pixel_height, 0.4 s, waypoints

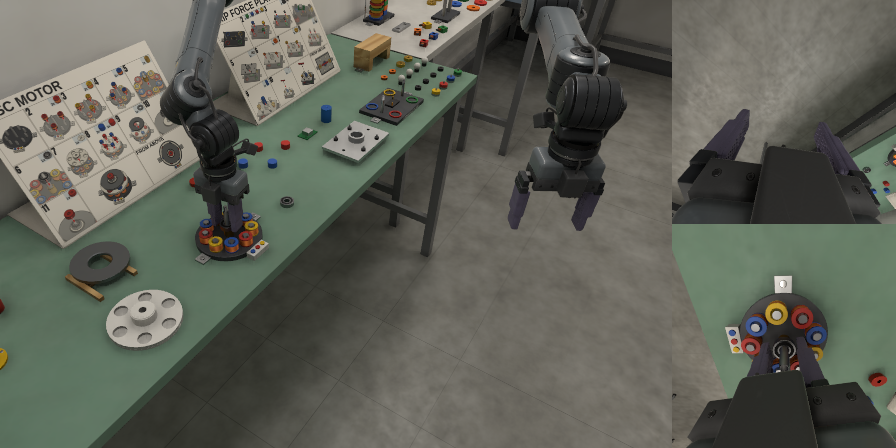R -205 740 863, 0 100 0, -92 0 39, 36. L 354 561 674, 0 100 0, -100 0 0, 94. Base. Camera 788, 2 65 76, 100 -3 0

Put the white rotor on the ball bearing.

R226218054500500500503 L545218228 B500500500
